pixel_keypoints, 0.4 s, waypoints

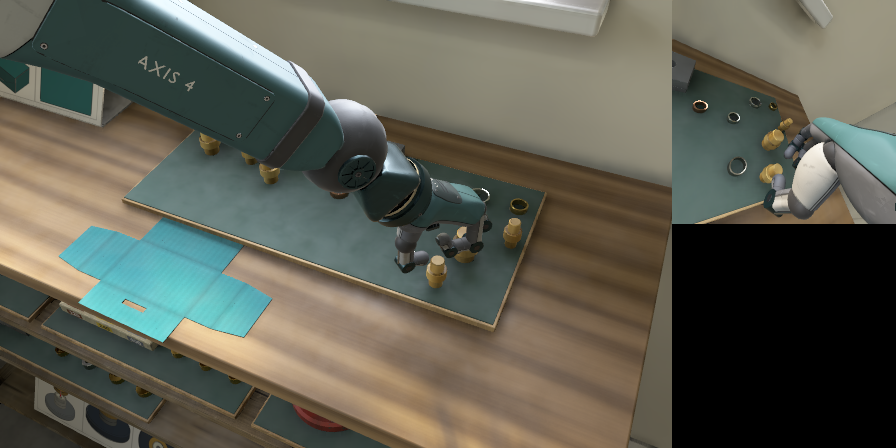R 115 41 701, 5 71 70, 93 -28 22, 15, tips 17 25 106, 18 68 107, 6 44 74. Camera 584, -5 -70 -71

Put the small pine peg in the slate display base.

R609447515588573514615559513t500500500i500500500m500500498
